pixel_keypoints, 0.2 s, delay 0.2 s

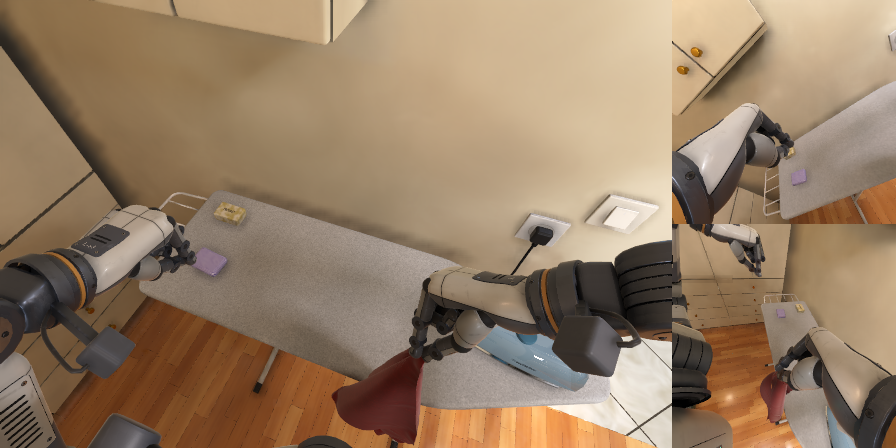R 97 140 382, -34 79 51, -59 -60 54, 0, tips 11 42 124, 19 49 125, 7 45 63, -10 43 56, -22 42 51. L -201 46 448, 11 32 94, -34 90 -27, 0, tips 10 -45 122, 21 -49 125, 6 -44 69, -10 -41 61, -21 -40 56. Camera 1664, 1 -61 -79

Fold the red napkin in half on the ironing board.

R644570500t506514494i500485494m500500500r500500500l501499501 Lt502500500i500501500m500500500r500500500l500500500
